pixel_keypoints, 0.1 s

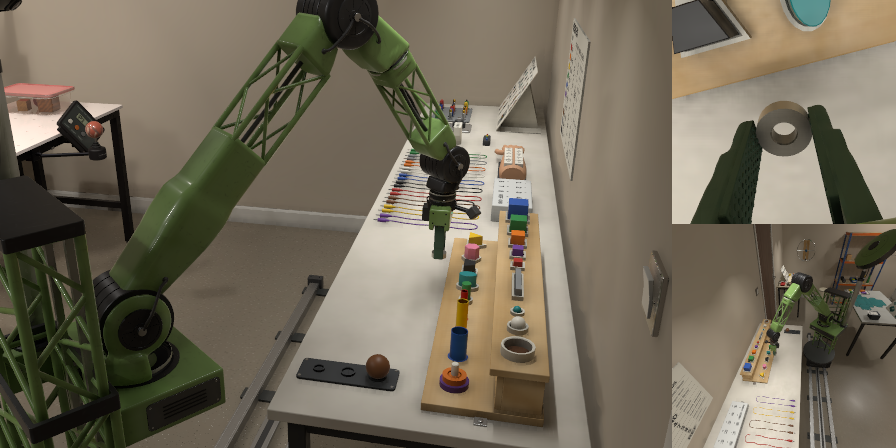R 254 76 1750, 0 92 38, -23 37 -90, 34. Base. Camera 826, 0 -92 -38

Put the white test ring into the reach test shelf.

R605477499602539497601550502 B474479500
